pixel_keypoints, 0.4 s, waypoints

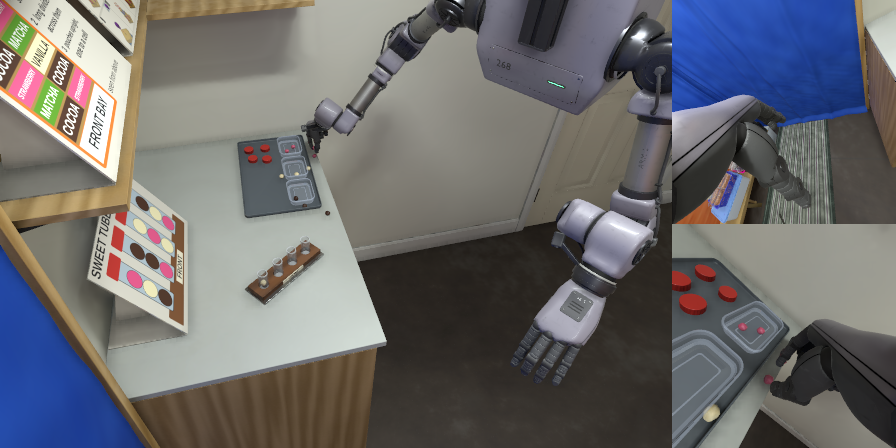R -77 -279 1716, 0 72 69, -36 -65 67, 12, tips 15 28 125, 22 65 126, 5 44 74, -11 40 66, -27 38 59. L 354 210 828, 0 72 70, 72 -48 50, 96, tips 15 12 123, 26 -105 124, 5 -106 125, -16 -106 122, -40 -102 103. Base. Camera 1040, 0 -72 -70

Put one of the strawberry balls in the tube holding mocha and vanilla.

R477352513480399511477390515t500499499i500500500m500500499r500500499l500500500 B500500500
